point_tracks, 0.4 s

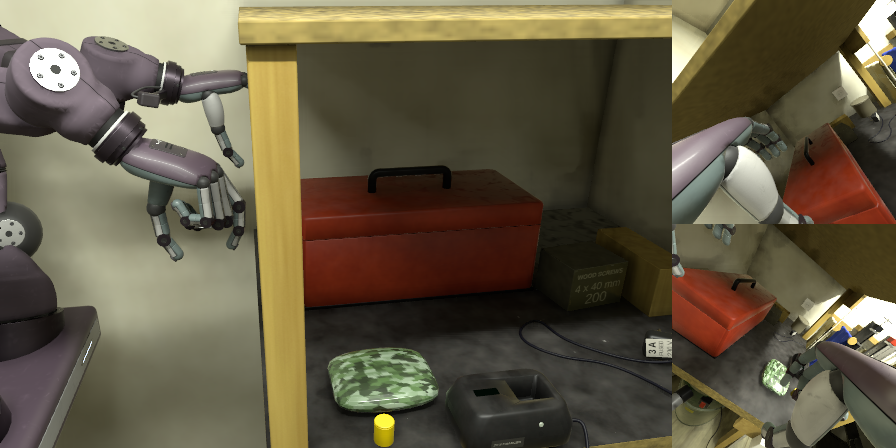R -166 26 691, 14 90 40, 98 -20 9, 33, tips 15 8 139, 15 76 141, 7 35 80, -9 33 70, -22 32 62. L -119 -137 889, 55 69 48, -77 64 -3, 90, tips 15 10 140, 21 -95 141, 4 -94 141, -12 -95 136, -27 -98 121. Camera 493, 0 -92 -38
0: (178.3, 152.5, 0.643)
1: (181.8, 248.0, 0.689)
2: (223.6, 239.7, 0.694)
3: (0.015, 0.008, 0.139)
4: (0.015, 0.076, 0.141)
5: (0.007, 0.035, 0.080)
6: (-0.009, 0.033, 0.070)
7: (-0.022, 0.032, 0.062)
10: (212.9, 77.8, 0.832)
11: (235.1, 159.6, 0.888)
12: (287.6, 116.7, 0.891)
13: (0.015, 0.010, 0.140)
14: (0.021, -0.095, 0.141)
15: (0.004, -0.094, 0.141)
16: (-0.012, -0.095, 0.136)
17: (-0.027, -0.098, 0.121)

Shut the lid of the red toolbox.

done
